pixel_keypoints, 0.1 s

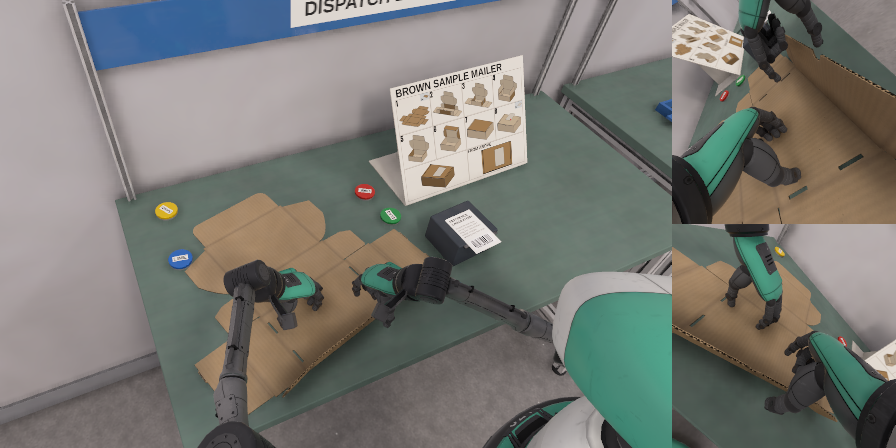R 73 169 1051, -7 67 74, -64 -60 48, 51, tips 15 2 125, 15 93 125, 6 43 74, -9 40 66, -21 39 60. L -78 189 1083, -7 66 75, -78 43 -46, 61, tips 15 -10 125, 21 -86 125, 4 -86 126, -12 -86 122, -26 -82 111. Base. Camera 1834, 7 -67 -74

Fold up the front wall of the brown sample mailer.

R544563494549635494523598496t499498500i500501500m500500500r500500500l500500500 L461578490443645489477612492t503501500i500499500m499499501r500498500l499492498 B500500500
